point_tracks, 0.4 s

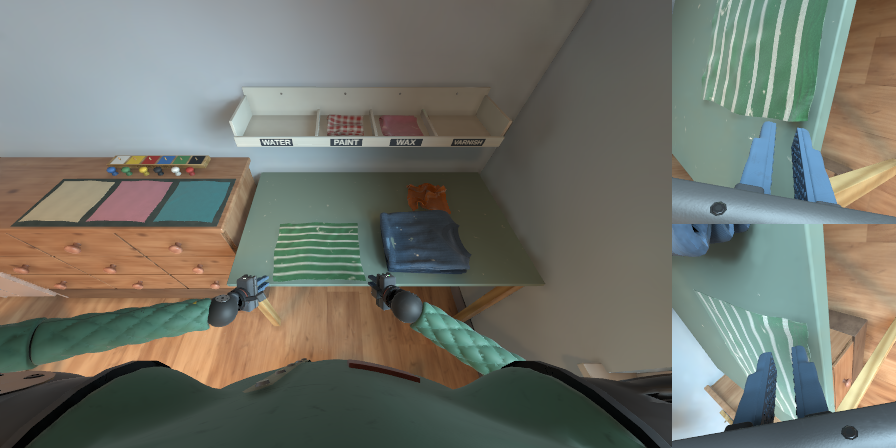R 134 213 844, -34 -13 93, 0 99 14, 15. L -269 217 848, 31 -17 94, 0 98 18, 16. Base. Head 0 52. Camera 1622, 0 -61 -79
0: (388.7, 293.0, 0.732)
1: (370.8, 275.1, 0.841)
2: (370.6, 284.1, 0.846)
10: (242.0, 295.2, 0.736)
11: (264.3, 284.7, 0.851)
12: (263.8, 275.8, 0.845)
base: (0.000, 0.000, 0.000)
head: (0.000, 0.906)

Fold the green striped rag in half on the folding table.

0: (388.3, 292.3, 0.731)
1: (370.5, 274.7, 0.841)
2: (370.6, 283.6, 0.846)
10: (242.5, 294.7, 0.737)
11: (264.7, 284.4, 0.852)
12: (264.2, 275.5, 0.846)
